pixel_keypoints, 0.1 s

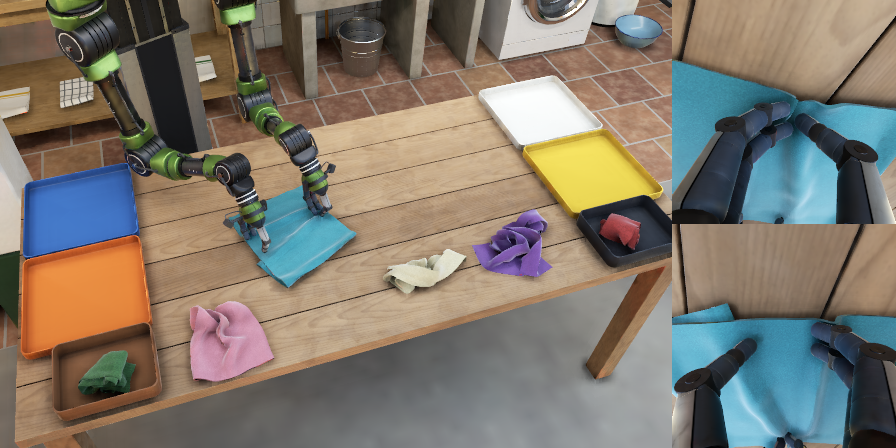R -227 48 1799, 3 69 72, -62 -55 56, 55, tips 0 -37 146, 12 35 147, -12 35 147. L -56 -44 1887, 4 70 71, 69 50 -53, 2, tips 0 20 144, 12 -2 146, -12 3 145. Base. Camera 1393, 0 -67 -74

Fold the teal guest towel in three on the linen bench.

R418482502431538502415513504t500500500i500501500m500500500 L478433501482478502479476500t500496499i500505498m500502499 B500500500
